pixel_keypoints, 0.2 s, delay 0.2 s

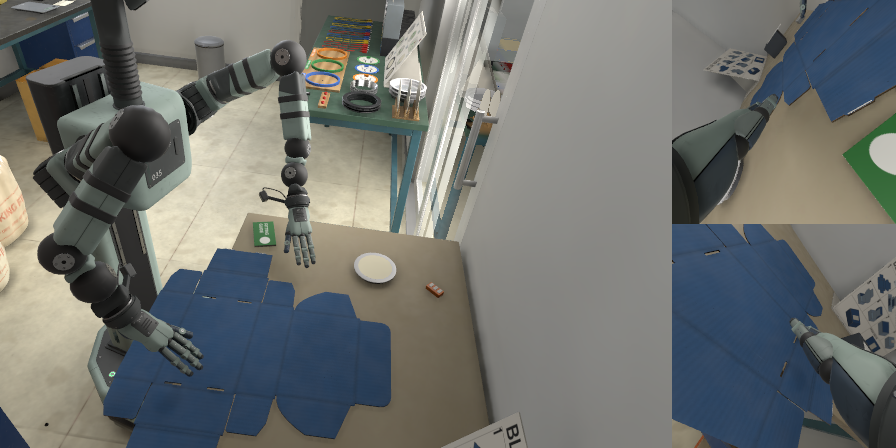R -344 250 862, -19 75 63, 96 29 -6, 24, tips 47 87 63, 22 120 81, 4 128 86, -14 119 86. L -104 73 1168, -5 88 48, -27 -48 84, 25, tips 46 -87 63, 22 -120 81, 4 -129 86, -14 -122 82. Base. Camera 1628, 9 -78 -62

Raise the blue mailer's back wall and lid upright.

R295614531291673521312674532t500500500i500500500m500500501r500503497 L490493519487551506486561509t500500500i501500500m500500500r500500500 B500500500
